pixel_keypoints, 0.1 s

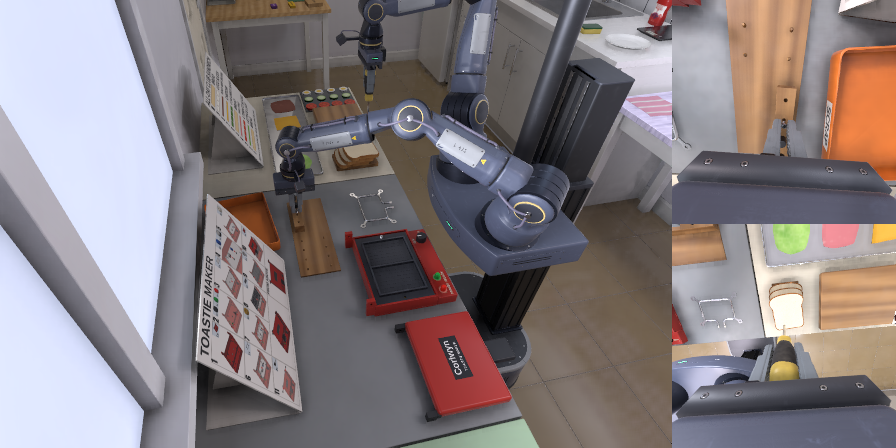R 101 -430 1299, 1 73 69, -20 -67 71, 29. L -117 -48 1236, 1 73 68, -98 14 -14, 8. Base. Camera 1691, -1 -73 -69

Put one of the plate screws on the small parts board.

R533234500532295508530290492 L457426502457476502463474501 B500500500
